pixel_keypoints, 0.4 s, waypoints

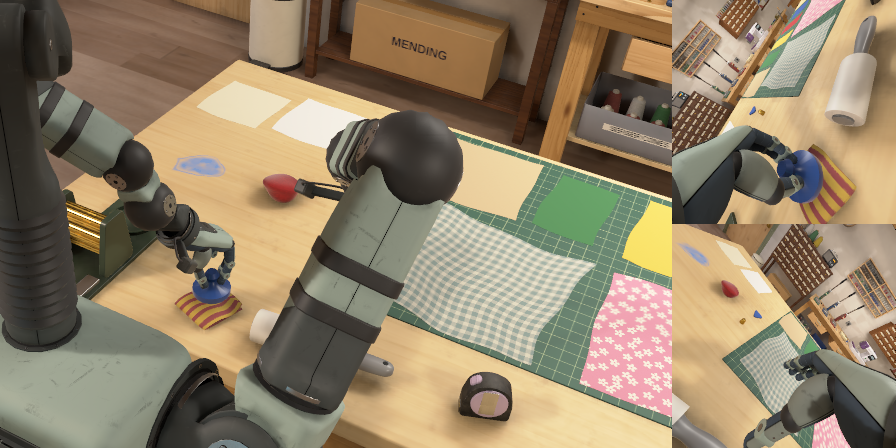R 54 26 1216, -9 79 61, 43 -52 74, 81, tips 13 -10 103, 18 89 104, 3 90 105, -11 90 102. L -190 84 1341, -9 79 61, -74 36 -57, 13, tips 11 -24 104, 20 -48 105, 6 -50 105, -8 -37 47. Camera 967, 9 -79 -61

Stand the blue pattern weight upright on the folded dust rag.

L376493504371588506381580500t502479493i498509497m499511495r500500500
